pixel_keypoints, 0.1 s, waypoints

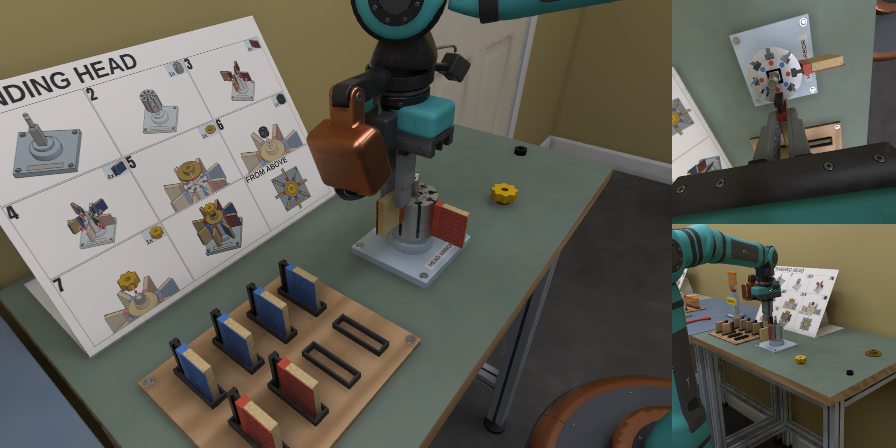R 72 -37 544, 5 81 59, 76 35 -54, 10. Camera 408, -4 -81 -59

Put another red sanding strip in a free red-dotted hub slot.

R561343530551475521564484531
